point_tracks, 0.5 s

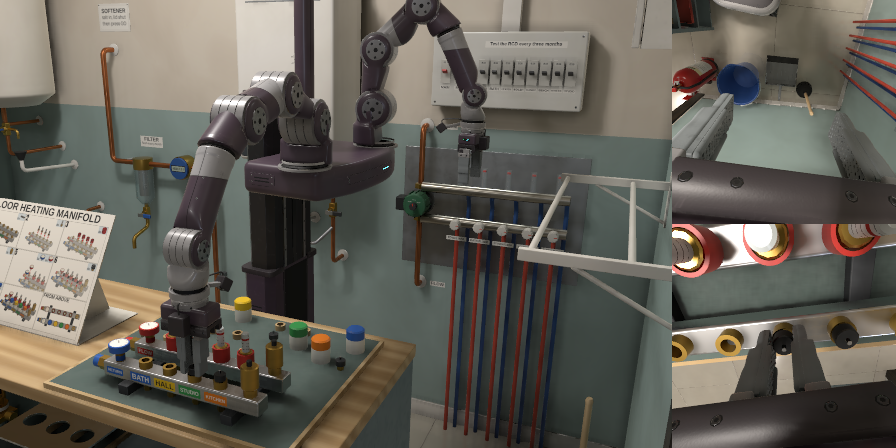R -255 256 1113, -1 96 27, 93 11 -34, 19. L 376 -136 1742, -1 96 28, 50 -24 83, 94. Base. Camera 1505, 0 -96 -28
0: (189.3, 303.4, 1.080)
1: (183.7, 363.1, 1.120)
2: (202.4, 367.2, 1.106)
10: (471.4, 132.1, 1.709)
11: (474.8, 171.4, 1.790)
12: (461.9, 178.4, 1.695)
base: (0.000, 0.000, 0.000)

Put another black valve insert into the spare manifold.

0: (189.5, 300.3, 1.077)
1: (180.7, 359.6, 1.120)
2: (206.1, 365.0, 1.101)
10: (471.4, 132.1, 1.708)
11: (474.8, 171.4, 1.789)
12: (462.0, 178.5, 1.694)
